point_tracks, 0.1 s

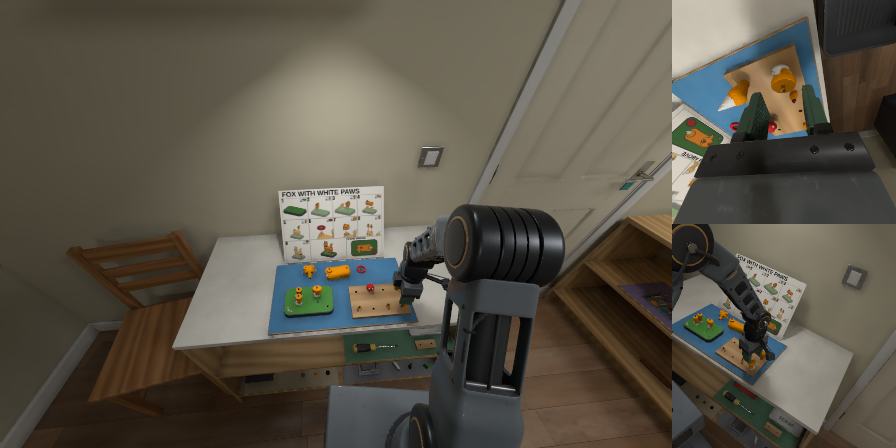R 222 225 740, 0 75 66, -10 66 -75, 43. Base. Camera 761, 0 -75 -66
0: (412.1, 269.8, 0.661)
1: (402.6, 284.3, 0.763)
2: (405.1, 301.5, 0.717)
base: (0.000, 0.000, 0.000)

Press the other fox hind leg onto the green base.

0: (411.1, 272.5, 0.669)
1: (401.8, 286.5, 0.772)
2: (404.2, 303.6, 0.725)
